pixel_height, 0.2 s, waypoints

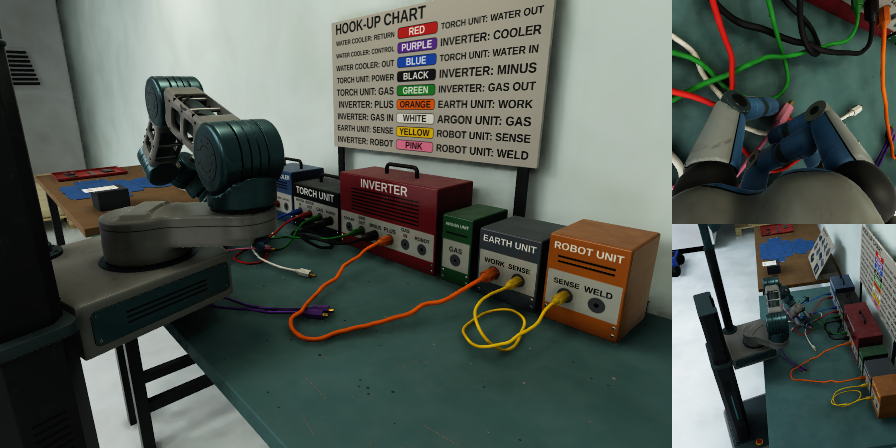R -204 356 1069, 69 72 -4, -5 0 -100, 25, tips 0 -22 157, -12 0 129, 0 22 158, 23 0 97. Base. Camera 391, -1 28 96, 100 2 0

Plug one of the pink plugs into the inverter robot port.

R261244026500500500501t500500500i500500500m500500500r500500502 B500500500
